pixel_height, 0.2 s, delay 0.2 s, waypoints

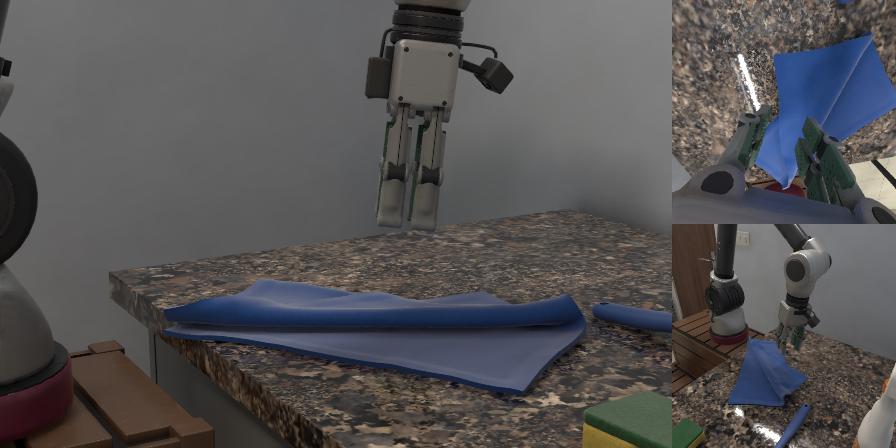R 62 209 1000, -12 99 -7, 0 -7 -100, 43. Camera 308, 0 22 98, 100 1 0

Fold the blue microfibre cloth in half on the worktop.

R474220078509473488500
